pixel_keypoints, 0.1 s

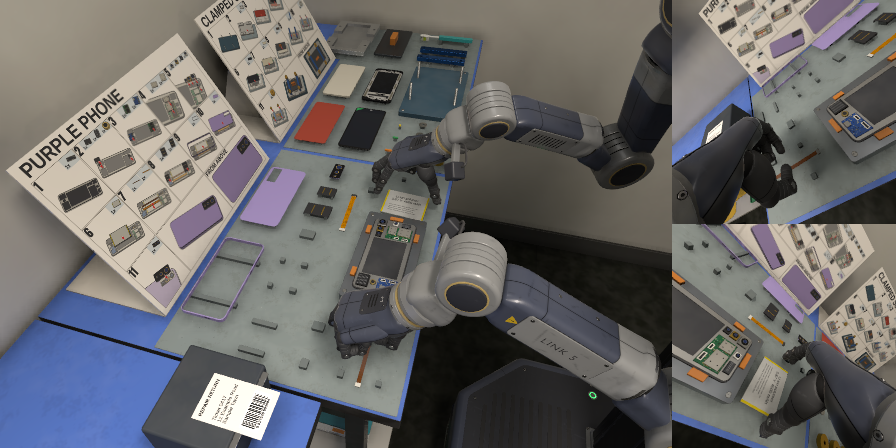R 134 -60 911, 6 60 79, -94 -24 26, 96, tips 15 -10 124, 23 103 125, 6 104 125, -10 40 66, -21 39 60. L 42 168 683, 2 71 70, 96 18 -22, 8, tips 18 -30 106, 18 -62 108, 6 -43 74, -10 -40 66, -21 -39 60. Base. Camera 636, -3 -71 -71

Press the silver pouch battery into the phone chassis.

R573383502t500500500i500500500m500501500r500500500l500500500 L530597500537678500521672499t500498500i500500500m500500500r500500500l499500500 B500500500
